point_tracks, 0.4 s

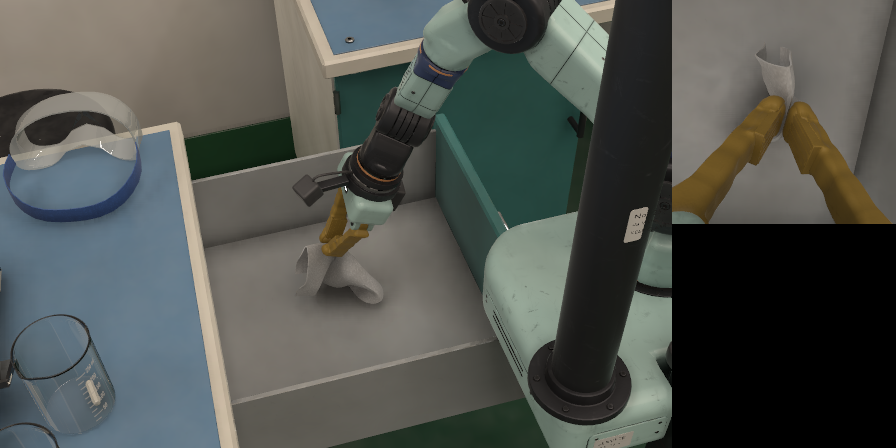R -2 22 1085, -35 61 71, -17 -79 59, 2. Camera 889, -7 -70 -71
0: (368.5, 178.9, 0.999)
1: (334.5, 247.5, 1.078)
2: (331.6, 233.6, 1.091)

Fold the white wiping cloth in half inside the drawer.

0: (356.0, 174.4, 0.998)
1: (331.6, 248.1, 1.076)
2: (328.5, 232.6, 1.092)
